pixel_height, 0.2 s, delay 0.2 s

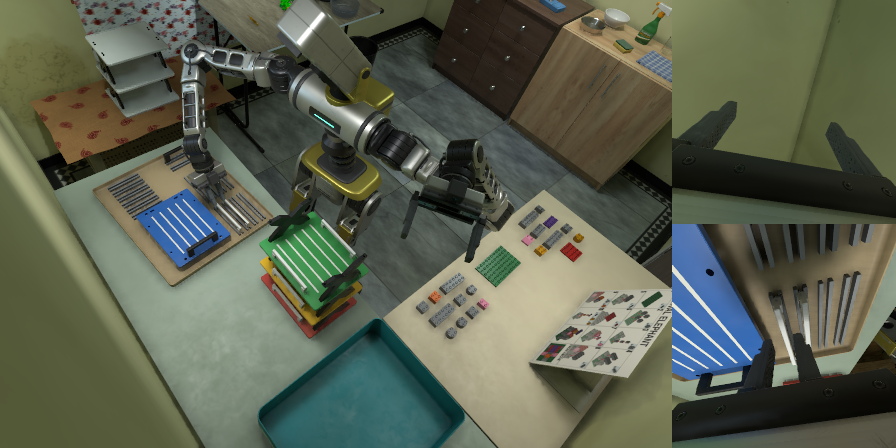R -264 1188 915, 29 91 -30, 71 1 71, 24. L 260 616 412, -34 17 -92, 94 0 -35, 110. Base. Camera 1268, 10 81 58, 99 -12 0

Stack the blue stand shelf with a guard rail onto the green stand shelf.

R219202072501500499500 L436242652 B500500500
